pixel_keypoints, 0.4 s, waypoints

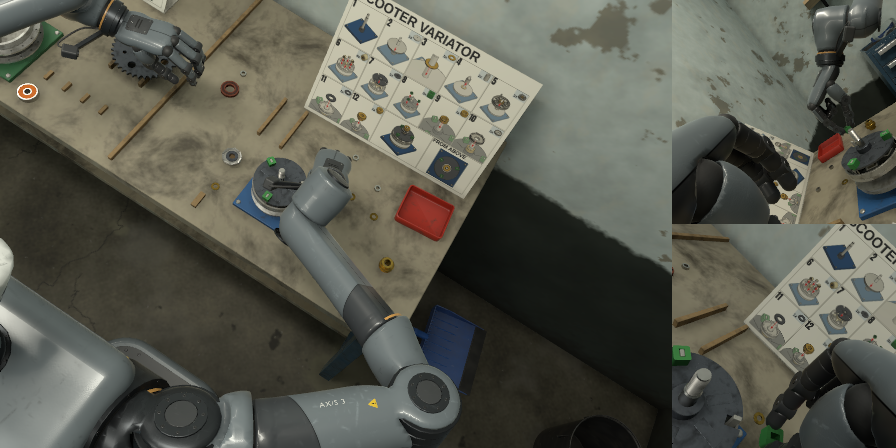R -32 -78 1110, -16 34 93, 32 -87 37, 3, tips 16 31 123, 24 56 125, 6 45 63, -13 42 57. L -289 -278 1073, 37 48 80, -89 -5 44, 31, tips 17 -23 123, 26 -70 124, 6 -71 125, -15 -71 121. Base. Camera 1106, 17 -38 -91

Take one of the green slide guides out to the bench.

R538471528524509526528499524t504510498i499489496m500500500r500501500 L306208500337281499356278501t500500500i500501500m500500500r500500500 B500500500
